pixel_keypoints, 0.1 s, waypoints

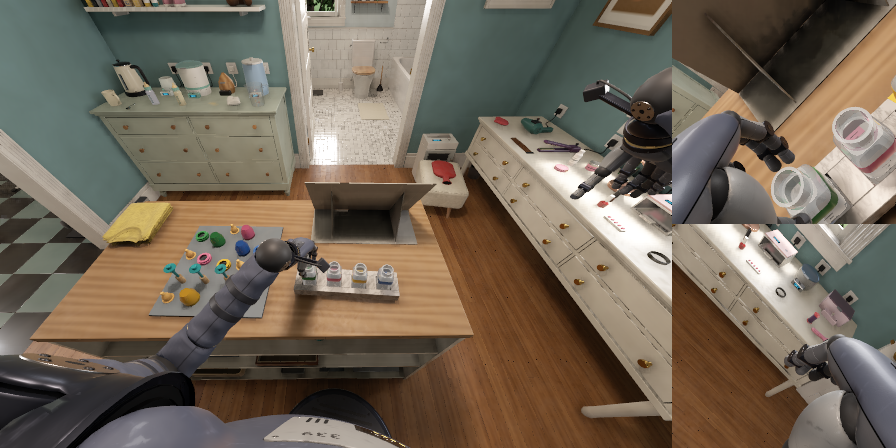R 556 -72 472, 0 68 74, 97 -17 15, 96, tips 15 -12 123, 21 106 124, 4 106 125, -13 107 122, -28 104 102. L -86 125 680, 1 67 74, -26 72 -65, 46, tips 15 -16 124, 24 -77 125, 7 -78 125, -10 -41 63, -22 -40 57. Base. Camera 706, 0 -67 -74

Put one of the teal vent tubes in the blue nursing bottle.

Rt500500500 L466523497466575493475544502t500500500i500500500m500500500r500500502l501501500 B500500500
